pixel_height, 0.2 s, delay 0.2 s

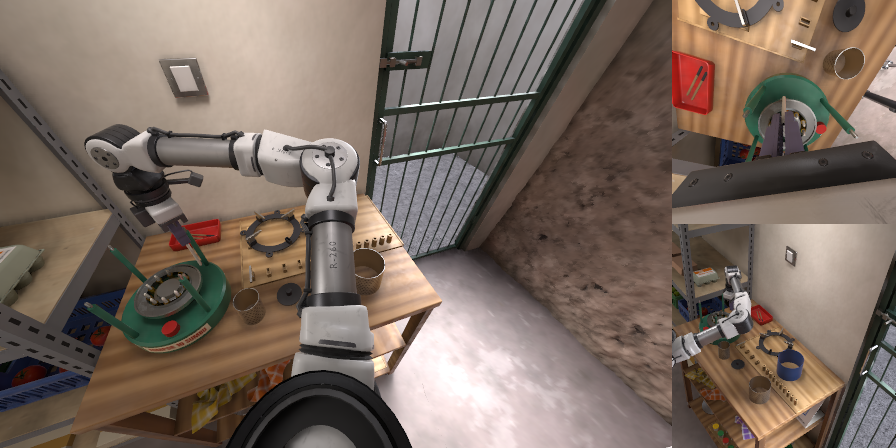R -367 391 368, 1 100 0, 76 -1 -65, 5. Base. Camera 616, 0 68 73, 100 0 0

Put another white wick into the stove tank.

R155243224500495500495 B500500500
